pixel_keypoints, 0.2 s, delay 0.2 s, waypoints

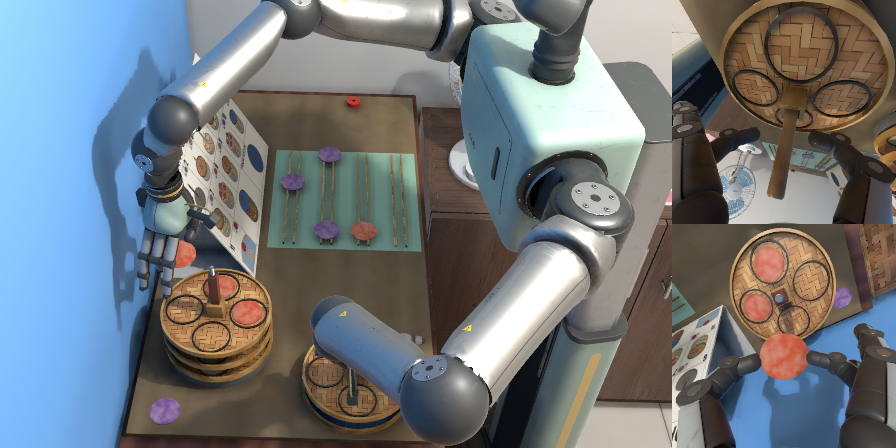R -270 52 1476, 3 72 70, -38 65 -65, 47, tips 0 -34 131, 23 83 142, 0 31 133, -23 82 143. L 46 228 1501, 18 26 95, -98 1 19, 50, tips 0 35 130, 23 -98 133, 0 -33 132, -23 -103 129. Camera 1332, 2 -71 -71

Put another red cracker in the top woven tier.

R338525525356581520338610528t500502501i500500500m500496498r500500500 L513679500505691500544692500t500500500i500496496m500499500r500500500
